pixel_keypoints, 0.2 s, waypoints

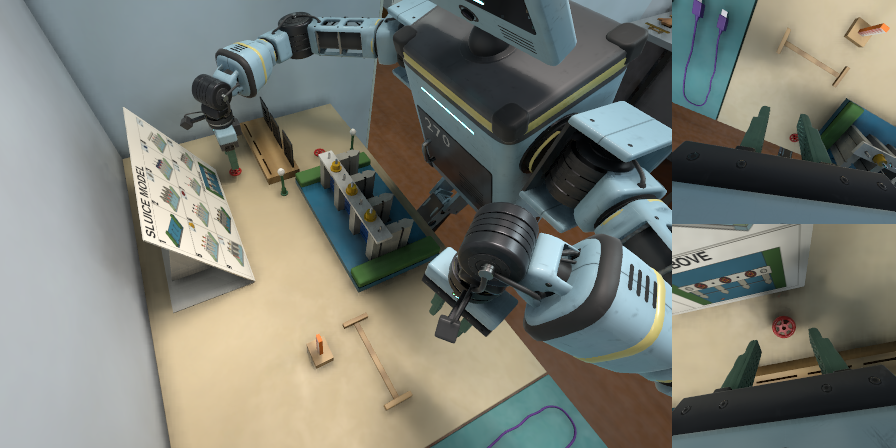R -303 -193 1014, -2 61 79, -44 -72 54, 62. L 177 148 551, -1 61 80, -66 -60 45, 36. Base. Camera 757, 1 -61 -79

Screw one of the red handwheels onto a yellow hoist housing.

R386351505399415505392389504 L634585500 B500500500
